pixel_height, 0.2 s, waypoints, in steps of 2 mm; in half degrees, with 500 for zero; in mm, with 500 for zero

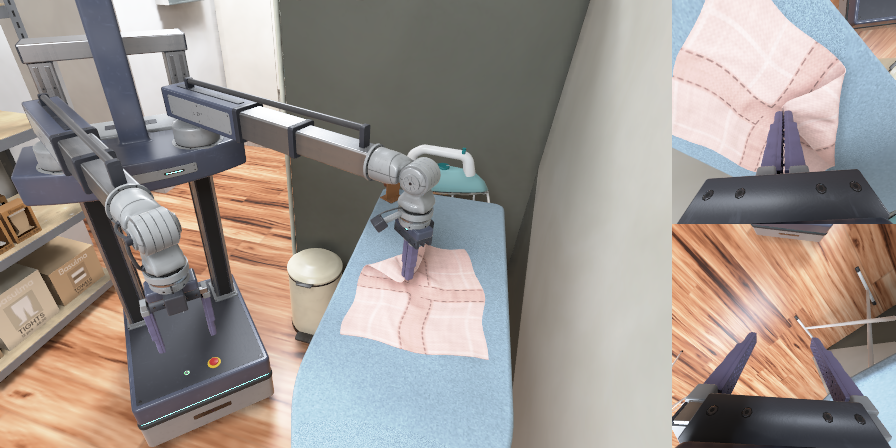R -276 583 498, 0 100 0, 89 0 45, 80. L 158 583 678, 0 100 0, -44 0 90, 1. Camera 1509, 0 56 83, 100 0 0

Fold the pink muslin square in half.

R186336463 L418284463500501500499
